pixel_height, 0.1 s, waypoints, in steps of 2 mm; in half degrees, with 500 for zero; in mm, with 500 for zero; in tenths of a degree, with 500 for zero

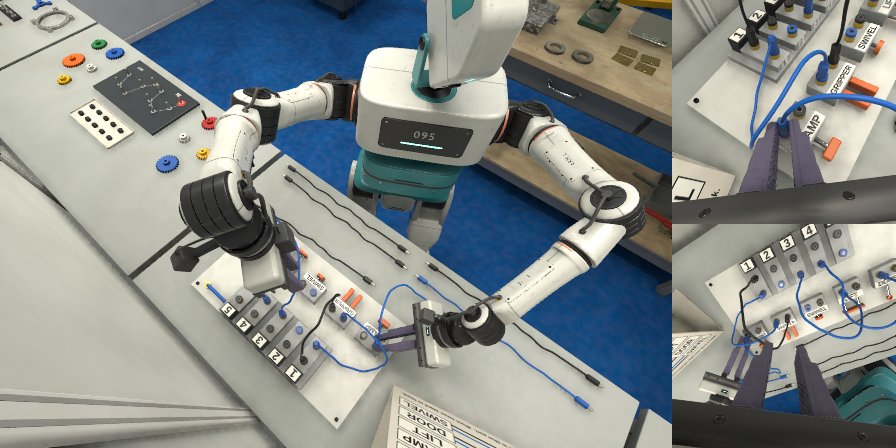R -73 561 212, 21 98 5, -25 0 97, 28. L 112 841 149, -64 77 0, 1 0 100, 15. Base. Camera 1767, 0 87 49, 100 0 0

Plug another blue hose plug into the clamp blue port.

R292275603500501499500 L380342462500500500486 B500500500
